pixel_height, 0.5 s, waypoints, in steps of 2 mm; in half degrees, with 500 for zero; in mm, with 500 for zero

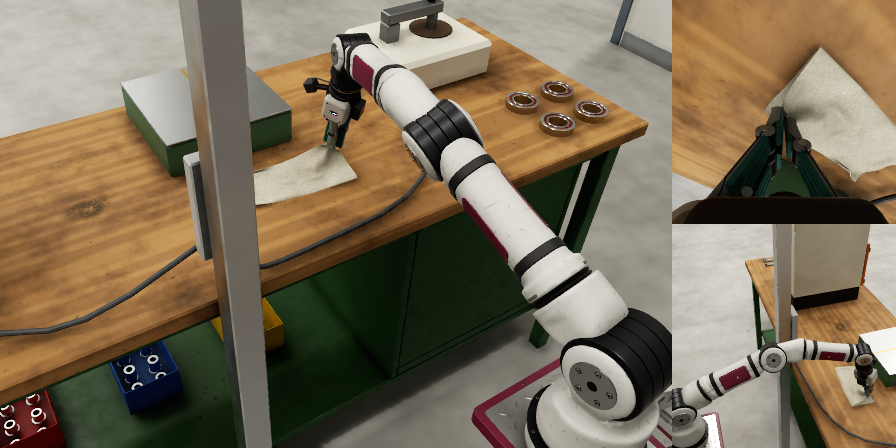R 16 812 1209, -13 96 23, -41 16 -90, 2. Camera 1775, 2 66 75, 100 -3 0

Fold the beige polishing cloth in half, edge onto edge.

R331144468501497499502
